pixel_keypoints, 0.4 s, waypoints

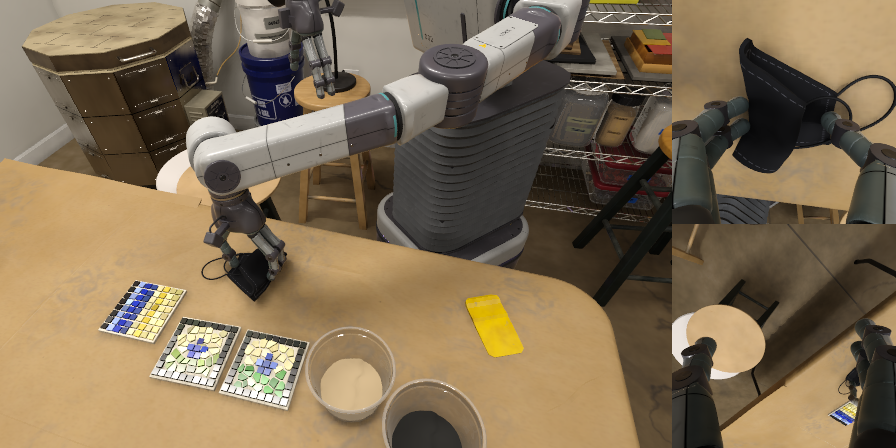R -56 -305 814, 5 71 70, 48 60 -64, 126, tips 0 -75 146, 12 74 147, -12 74 147. L -150 74 721, 12 79 60, -93 -12 36, 68, tips 0 44 145, 12 -41 147, -12 -41 147. Camera 1310, -5 -72 -70

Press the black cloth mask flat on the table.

R466184500458260500489298500 L400488493407558493425566518t500471495i500526495m500526495
